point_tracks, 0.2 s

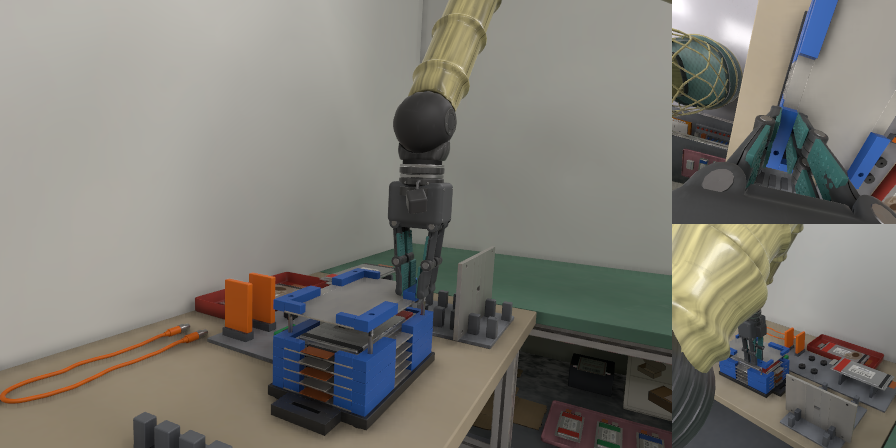R 119 86 672, -3 99 13, -85 -9 51, 18. Base. Camera 1130, 3 -99 -13
0: (419.2, 199.9, 0.657)
1: (427.4, 282.7, 0.663)
2: (403.1, 278.7, 0.682)
base: (0.000, 0.000, 0.000)

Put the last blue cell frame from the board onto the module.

0: (419.6, 202.8, 0.658)
1: (421.2, 284.5, 0.668)
2: (408.5, 282.3, 0.678)
